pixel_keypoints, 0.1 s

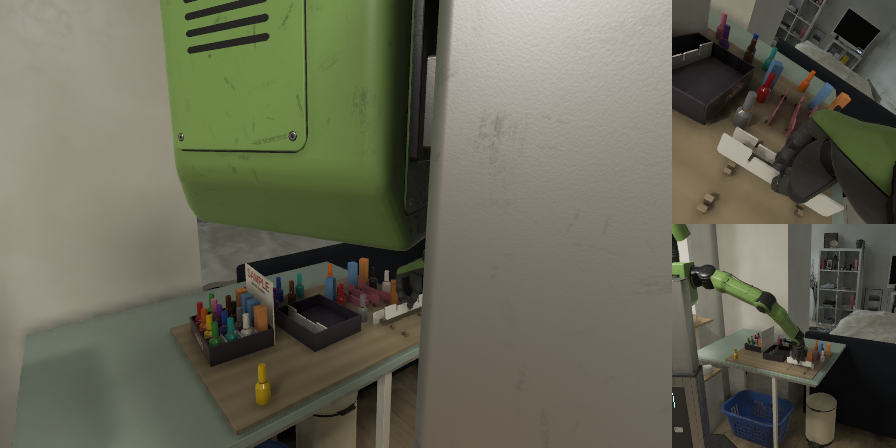R 192 213 979, -6 98 18, -61 -18 77, 0, tips 16 37 124, 24 51 125, 7 50 125, -10 43 56. Base. Camera 1310, 0 -98 -22

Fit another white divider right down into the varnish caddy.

R574545498t501509497i499497498m499495497r500500500 B500500500
